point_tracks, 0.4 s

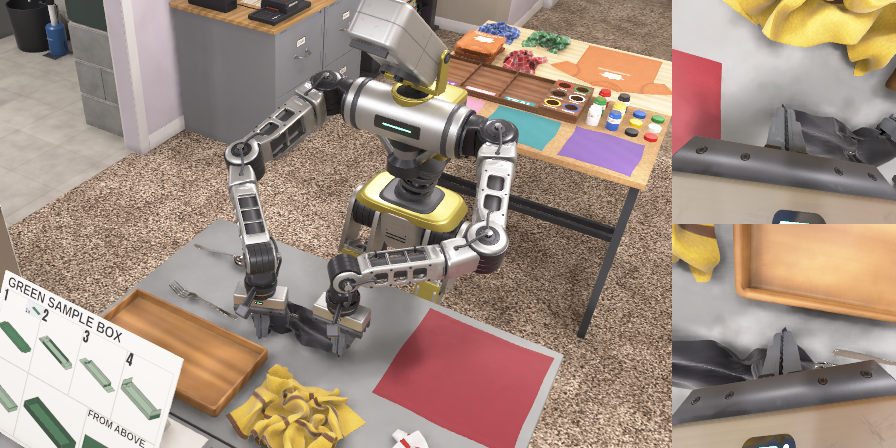R -166 239 1547, -5 80 59, -99 -11 7, 2. L 7 263 1471, -5 80 60, -90 -30 33, 2. Base. Camera 1952, 5 -80 -59
0: (260.0, 289.6, 1.476)
1: (265.8, 330.2, 1.546)
2: (256.3, 329.0, 1.548)
10: (341.2, 305.5, 1.399)
11: (333.7, 344.6, 1.474)
12: (343.0, 348.3, 1.467)
base: (0.000, 0.000, 0.000)

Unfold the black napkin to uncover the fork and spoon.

0: (261.4, 291.2, 1.478)
1: (266.7, 331.4, 1.549)
2: (257.9, 330.3, 1.550)
10: (341.1, 305.8, 1.398)
11: (333.3, 344.7, 1.474)
12: (343.4, 348.7, 1.466)
